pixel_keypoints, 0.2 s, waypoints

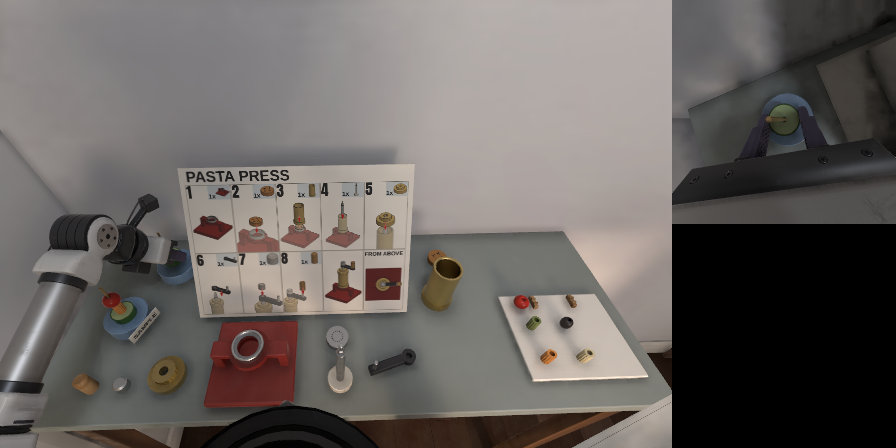R -358 68 706, 7 22 97, 99 10 -10, 40. Base. Camera 1437, 0 -68 -73

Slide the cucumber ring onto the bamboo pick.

R299536510325547508347550509 B500500500
